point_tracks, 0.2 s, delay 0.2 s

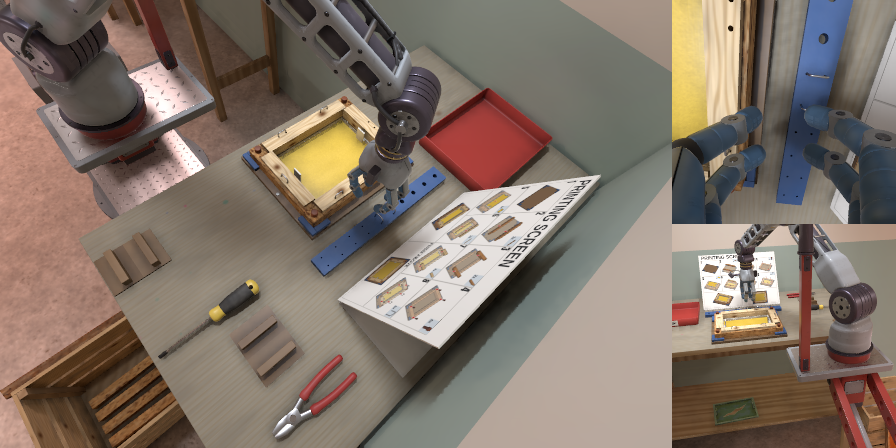R 80 -63 694, -10 42 90, 76 61 -20, 33, tips 18 -25 147, 18 25 147, -18 24 147, -18 -24 146. Base. Camera 1505, 10 -43 -90
0: (386.6, 159.2, 0.586)
1: (363.0, 185.5, 0.700)
2: (383.0, 200.7, 0.689)
3: (0.018, -0.025, 0.147)
4: (0.018, 0.025, 0.147)
5: (-0.018, 0.024, 0.147)
6: (-0.018, -0.024, 0.146)
base: (0.000, 0.000, 0.000)

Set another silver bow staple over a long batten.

0: (389.2, 184.1, 0.604)
1: (367.4, 204.8, 0.719)
2: (384.1, 222.5, 0.705)
3: (0.018, -0.025, 0.146)
5: (-0.018, 0.024, 0.146)
